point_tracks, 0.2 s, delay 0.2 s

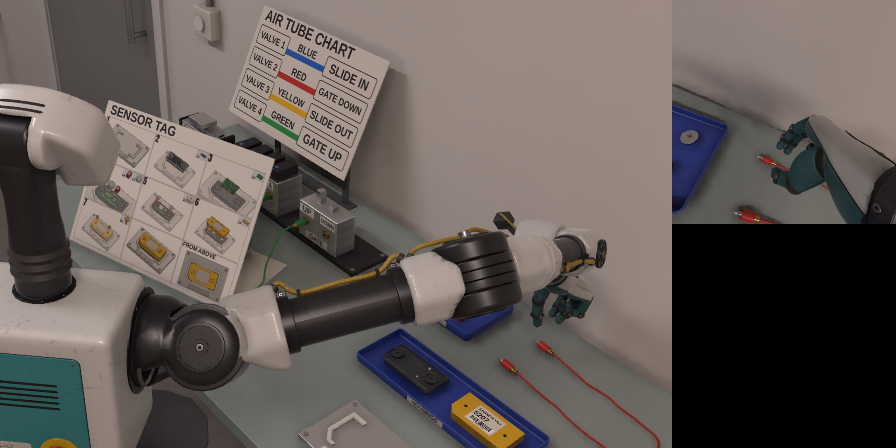R 369 161 1461, -13 81 58, 86 -19 46, 27, tips 15 26 124, 23 68 125, 7 68 125, -10 40 66, -21 39 60. Base. Camera 1858, 4 -84 -54
0: (567.1, 261.9, 1.392)
1: (536.8, 318.9, 1.450)
2: (556.9, 312.4, 1.472)
3: (0.015, 0.026, 0.124)
4: (0.023, 0.068, 0.125)
5: (0.007, 0.068, 0.125)
6: (-0.010, 0.040, 0.066)
7: (-0.021, 0.039, 0.060)
base: (0.000, 0.000, 0.000)

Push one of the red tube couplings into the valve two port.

0: (571.2, 280.5, 1.405)
1: (547.6, 339.5, 1.459)
2: (565.9, 330.1, 1.483)
3: (0.014, 0.026, 0.124)
